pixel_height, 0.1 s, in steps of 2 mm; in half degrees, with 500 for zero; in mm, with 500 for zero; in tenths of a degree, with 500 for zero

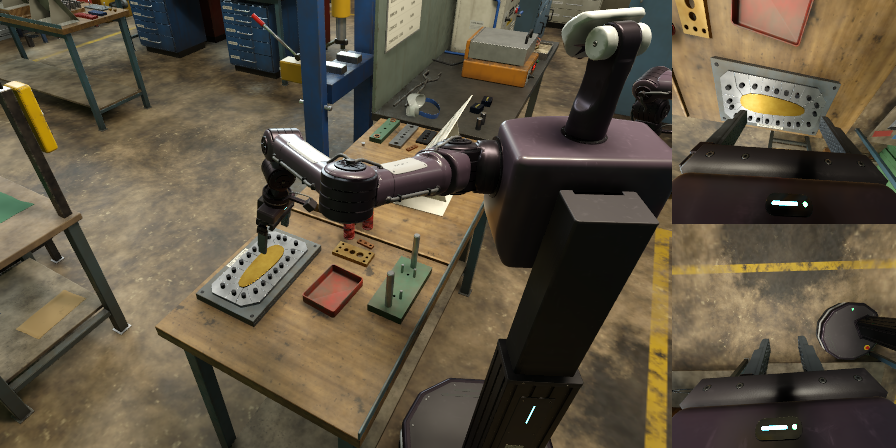R 882 752 1127, 17 98 -9, -44 0 -90, 40. L -175 763 891, -16 98 9, -41 1 -91, 105. Base. Camera 1826, -1 63 77, 100 2 0

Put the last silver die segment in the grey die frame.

R636175537500500500500 L281225541501508504500 B500500500
